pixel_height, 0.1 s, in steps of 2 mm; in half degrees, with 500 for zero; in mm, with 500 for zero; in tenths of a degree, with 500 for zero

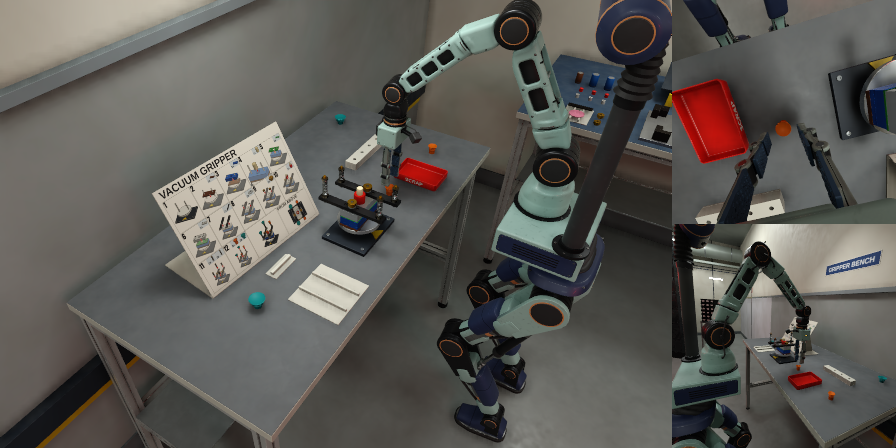R 166 932 1307, 0 100 0, -54 0 -84, 48. Base. Camera 1857, 0 65 76, 100 0 0

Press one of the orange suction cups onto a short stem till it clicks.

R389174461501500500500 B500500500
